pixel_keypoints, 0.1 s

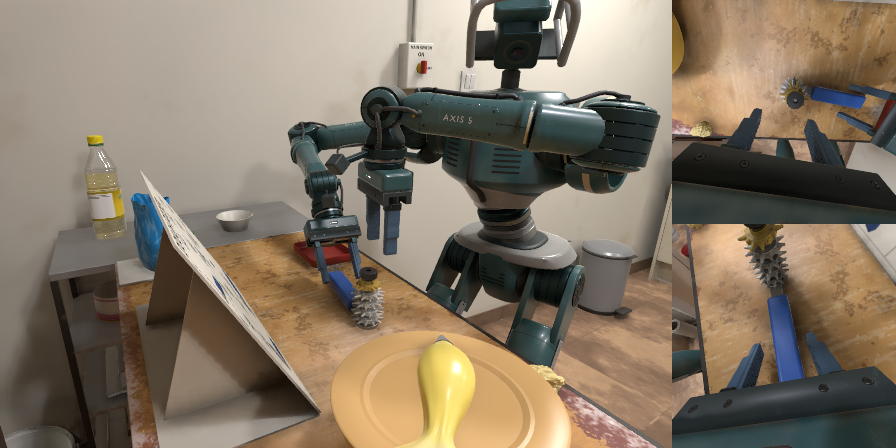R 12 104 885, 21 92 -33, -94 11 -31, 60. L 74 25 707, 0 95 32, -29 -30 91, 60. Base. Camera 414, 0 -95 -32

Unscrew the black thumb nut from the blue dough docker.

R493498499523575499486583499 L541419508534513509545539507 B500500500
